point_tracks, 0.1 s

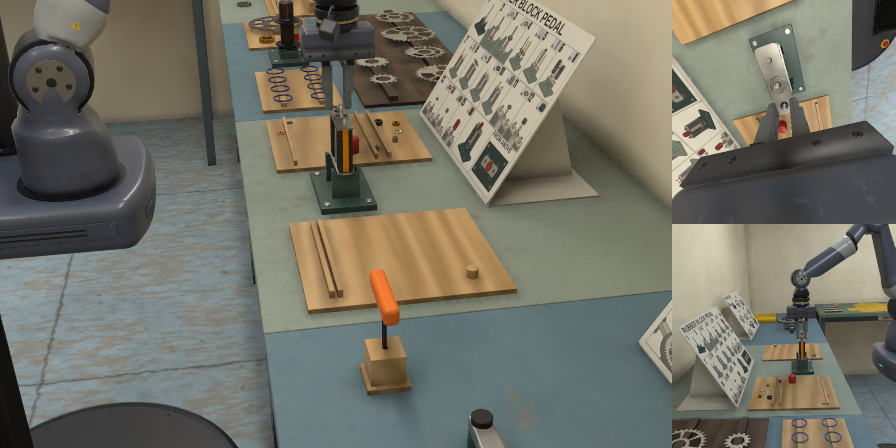R 3 -197 1330, 2 88 47, -99 9 -13, 19. Base. Camera 1456, -2 -88 -47
0: (335.9, 25.6, 1.273)
1: (348.9, 99.2, 1.332)
2: (325.2, 100.8, 1.327)
base: (0.000, 0.000, 0.000)

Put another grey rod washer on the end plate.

0: (334.6, 16.6, 1.268)
1: (347.7, 90.8, 1.327)
2: (323.9, 92.4, 1.322)
